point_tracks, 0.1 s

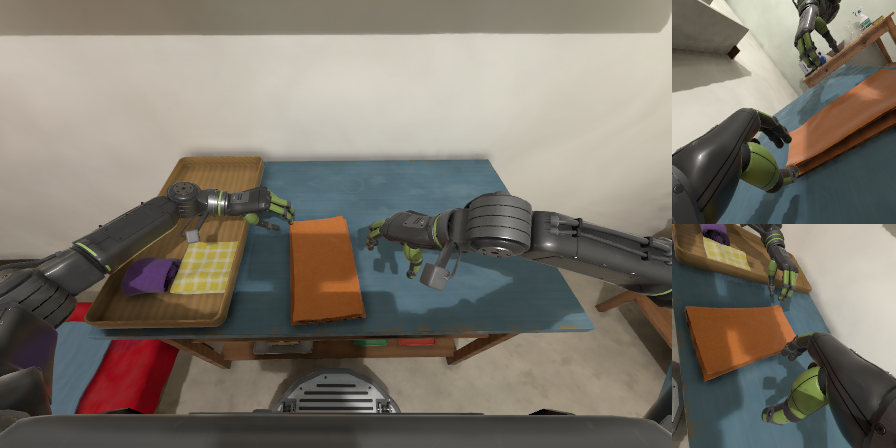R 112 68 502, -3 60 80, -71 -58 41, 79, tips 15 -1 125, 24 94 125, 7 94 125, -10 40 66, -21 39 59. L -139 -4 643, 58 44 69, -81 45 38, 33, tips 15 -23 124, 24 -71 125, 7 -71 125, -10 -41 65, -21 -39 59. Base. Head 0 51. Camera 1319, 0 -62 -78
0: (405.5, 220.3, 0.407)
1: (411.0, 272.8, 0.482)
2: (371.7, 241.7, 0.523)
3: (0.015, -0.001, 0.125)
4: (0.024, 0.094, 0.125)
5: (0.007, 0.094, 0.125)
6: (-0.010, 0.040, 0.066)
7: (-0.021, 0.039, 0.059)
10: (242.6, 197.8, 0.561)
11: (273.9, 226.2, 0.654)
12: (288.8, 216.9, 0.633)
13: (0.015, -0.023, 0.124)
14: (0.024, -0.071, 0.125)
15: (0.007, -0.071, 0.125)
16: (-0.010, -0.041, 0.065)
17: (-0.021, -0.039, 0.059)
base: (0.000, 0.000, 0.000)
head: (0.002, 0.899)

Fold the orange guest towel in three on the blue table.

0: (405.5, 220.3, 0.407)
1: (411.0, 272.7, 0.482)
2: (371.8, 241.6, 0.523)
4: (0.024, 0.093, 0.125)
10: (237.5, 196.9, 0.543)
11: (268.4, 226.5, 0.639)
12: (285.7, 215.4, 0.619)
13: (0.015, -0.019, 0.124)
14: (0.024, -0.074, 0.125)
15: (0.007, -0.074, 0.125)
16: (-0.010, -0.040, 0.066)
17: (-0.021, -0.039, 0.060)
head: (0.002, 0.897)
